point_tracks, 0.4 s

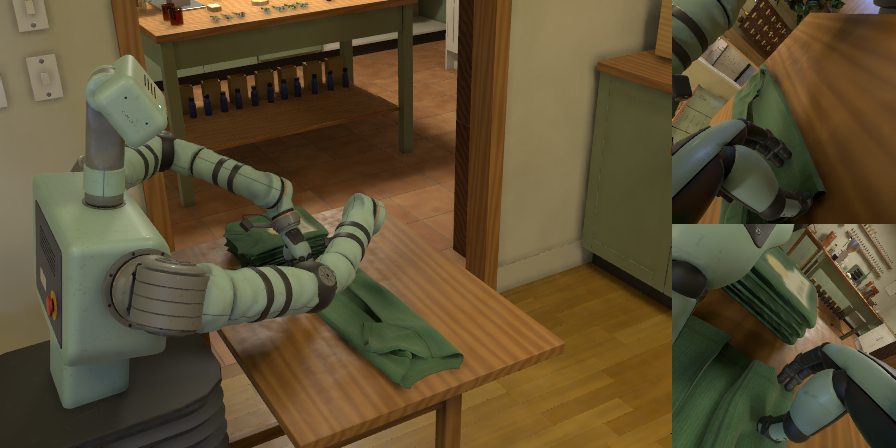R 26 96 1764, 4 88 47, -26 -44 86, 39, tips 12 14 104, 18 65 105, 3 66 105. L -76 122 1719, 7 89 44, -63 -31 72, 40, tips 13 -13 104, 18 -65 105, 3 -66 105. Base. Camera 903, -5 -89 -45
0: (344.7, 218.2, 1.707)
1: (350.1, 272.2, 1.738)
2: (342.9, 259.3, 1.789)
3: (0.012, 0.014, 0.104)
4: (0.018, 0.065, 0.105)
5: (0.003, 0.066, 0.105)
10: (295.0, 229.9, 1.666)
11: (291.9, 274.0, 1.740)
12: (308.2, 283.8, 1.697)
13: (0.013, -0.013, 0.104)
14: (0.018, -0.065, 0.105)
15: (0.003, -0.066, 0.105)
base: (0.000, 0.000, 0.000)

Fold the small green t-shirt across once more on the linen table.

0: (345.0, 219.3, 1.709)
1: (350.4, 273.4, 1.739)
2: (343.0, 260.0, 1.791)
3: (0.015, 0.012, 0.105)
10: (295.4, 231.6, 1.668)
11: (292.3, 275.6, 1.742)
12: (308.6, 285.4, 1.699)
15: (0.004, -0.065, 0.105)
